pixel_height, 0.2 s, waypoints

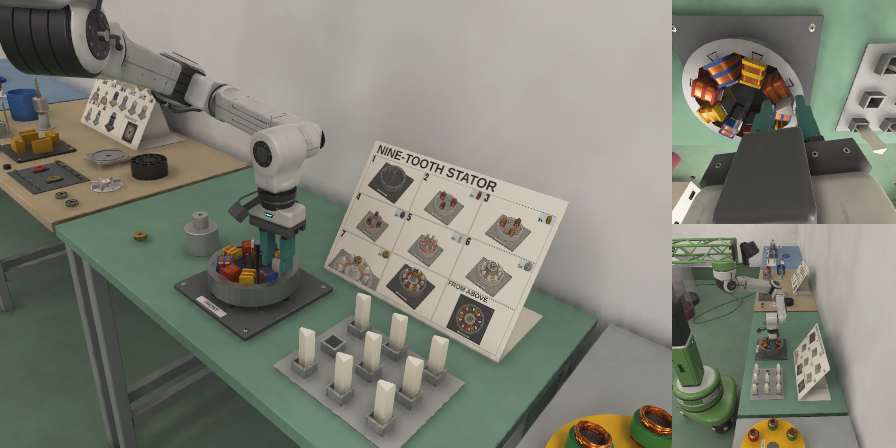R -85 523 849, 0 100 0, 84 0 -54, 33. Base. Camera 616, 2 46 89, 100 -5 0

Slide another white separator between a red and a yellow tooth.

R277258096501501500500 B500501500
